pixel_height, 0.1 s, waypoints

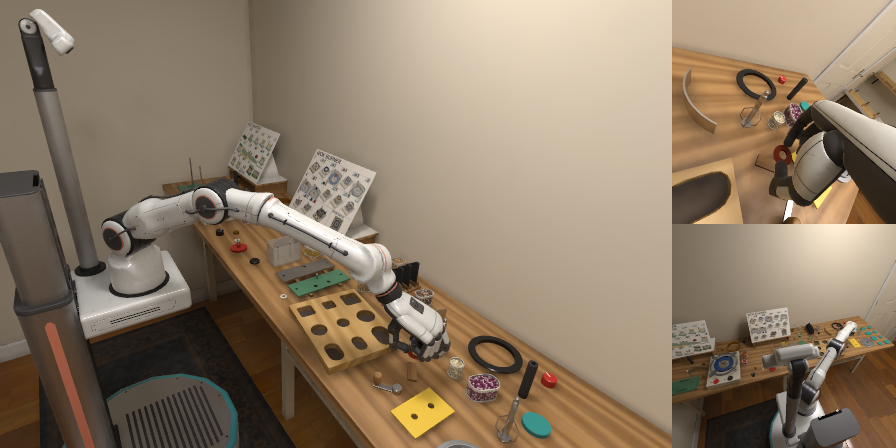R 237 688 730, 2 100 -1, 95 -2 -30, 17, tips 24 39 154, 24 92 156, 9 63 93, -14 59 83, -31 58 75. Base. Camera 748, 2 41 91, 100 -5 0

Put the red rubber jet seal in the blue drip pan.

R414336111500500501485t501503499i501496499m500500500r500500500l501500500 B500500500
